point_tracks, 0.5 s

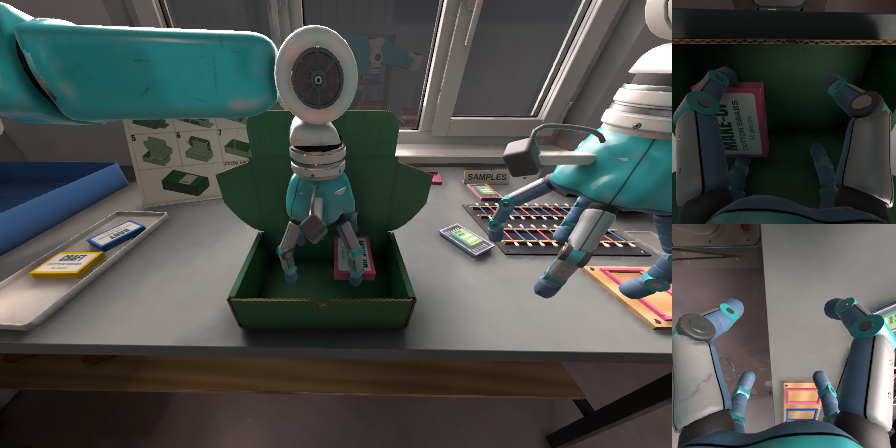R 235 34 238, 1 82 58, 72 -40 57, 97, tips 0 -55 123, 55 0 123, 0 55 123, -55 0 123. L -20 43 326, 0 82 57, -70 40 -58, 103, tips 0 54 125, 62 0 124, 0 -62 124, -51 0 126. Base. Head 0 35. Camera 1042, 0 -82 -57
0: (645.0, 138.7, 0.169)
1: (545.8, 286.5, 0.205)
2: (563.3, 231.8, 0.272)
3: (0.000, -0.055, 0.123)
4: (0.055, 0.000, 0.123)
5: (0.000, 0.055, 0.123)
6: (-0.055, 0.000, 0.123)
10: (318.0, 174.4, 0.258)
11: (286.4, 275.2, 0.290)
12: (349.6, 234.2, 0.362)
13: (0.000, 0.054, 0.125)
14: (0.062, 0.000, 0.124)
15: (0.000, -0.062, 0.124)
16: (-0.051, 0.000, 0.126)
base: (0.000, 0.000, 0.000)
head: (-0.001, 0.611)

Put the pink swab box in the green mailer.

0: (645.0, 138.7, 0.169)
1: (545.7, 286.6, 0.205)
2: (563.3, 231.7, 0.272)
3: (0.000, -0.056, 0.123)
4: (0.056, 0.000, 0.123)
5: (0.000, 0.056, 0.123)
6: (-0.056, 0.000, 0.123)
10: (318.7, 209.2, 0.283)
11: (293.9, 295.2, 0.320)
12: (345.1, 257.8, 0.383)
14: (0.051, 0.000, 0.126)
15: (0.000, -0.050, 0.126)
